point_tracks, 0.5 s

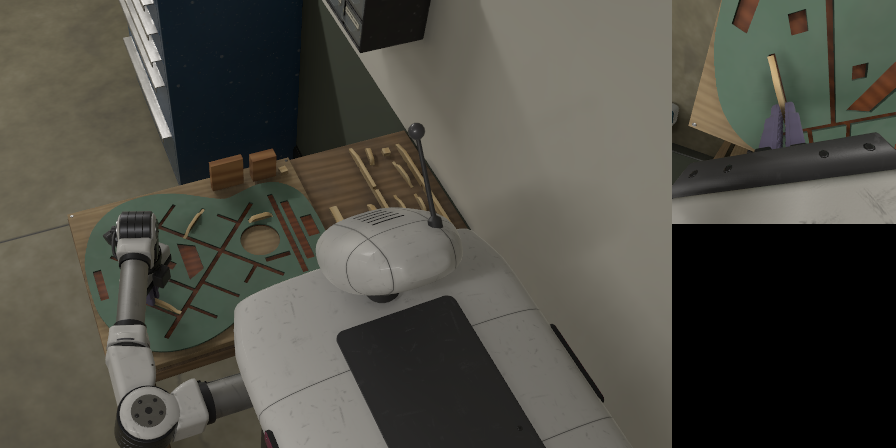R -374 147 1589, -7 62 78, 38 -71 59, 6. Base. Camera 1404, 7 -62 -78
0: (143.5, 261.5, 1.495)
1: (147.4, 300.6, 1.581)
2: (153.9, 290.9, 1.597)
base: (0.000, 0.000, 0.000)

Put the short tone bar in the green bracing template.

0: (144.3, 264.5, 1.503)
1: (148.8, 302.0, 1.592)
2: (153.8, 294.5, 1.604)
